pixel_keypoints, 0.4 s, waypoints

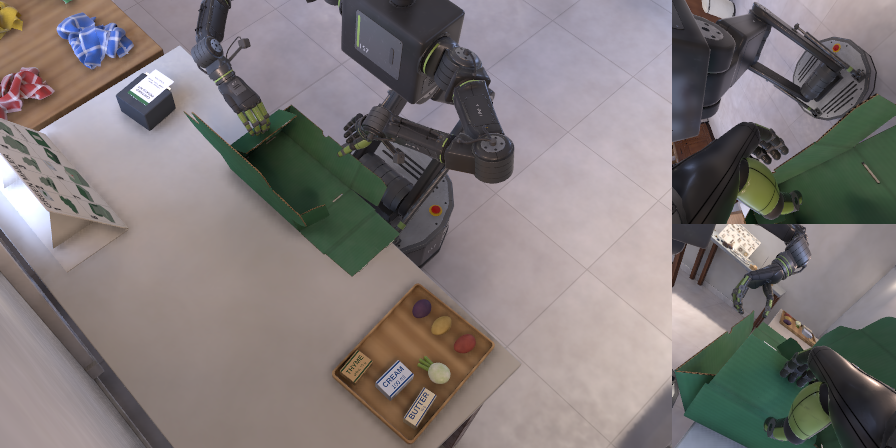R -214 -276 1991, 20 67 72, 66 45 -60, 58, tips 15 11 124, 21 83 126, 4 83 125, -12 83 122, -28 86 110. L 30 -203 1975, -66 40 64, -45 48 -76, 51, tips 15 -14 124, 21 -80 125, 4 -81 126, -13 -81 121, -28 -82 109. Base. Camera 2506, 1 -50 -87

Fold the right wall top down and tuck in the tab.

R408294501413341499428354502t500500500i500501500m500499500r500500500 L540358513502389518517381514t500500500i500500500m500500500r500500500l500500500 B500500500
